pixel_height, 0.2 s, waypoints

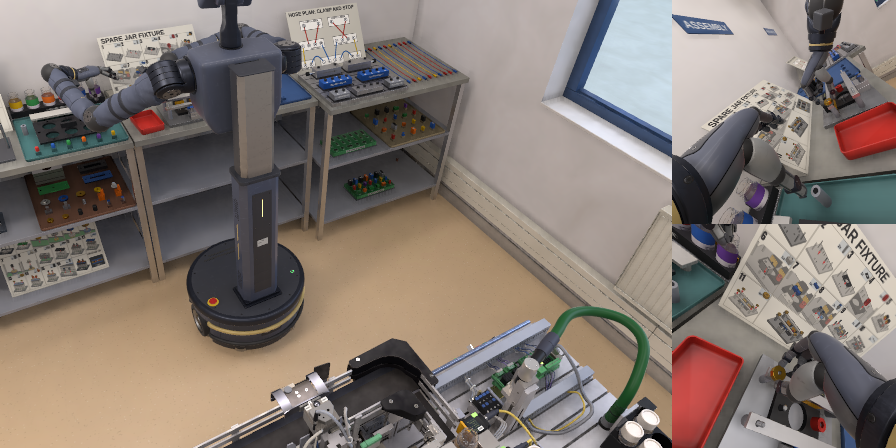R -643 1159 2108, 0 100 0, -50 0 87, 9, tips 11 30 125, 18 64 125, 7 45 69, -10 41 62, -21 40 57. L -852 1105 2039, 33 86 38, -56 50 -66, 96, tips 15 12 123, 21 -106 124, 4 -106 125, -13 -107 122, -28 -104 102. Base. Camera 1247, 5 65 76, 100 -8 0

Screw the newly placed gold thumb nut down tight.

R162094089500500500491t505499500i497501500m500500500r500500500l500500500 L105087143 B500500500
